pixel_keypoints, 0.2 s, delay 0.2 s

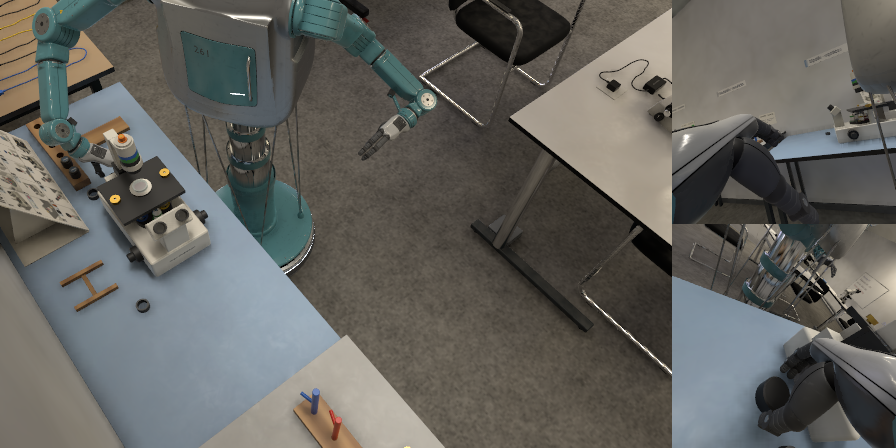R -665 -147 1765, -5 54 84, 100 8 1, 64, tips 15 8 124, 21 86 125, 4 86 125. L 89 -222 1727, -72 58 38, 19 -36 91, 96, tips 15 12 123, 21 -106 124, 4 -106 125. Base. Camera 1471, 6 -54 -84

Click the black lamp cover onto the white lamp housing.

R270391506269428506293431506t500500500i500500500m500500500 B500500500
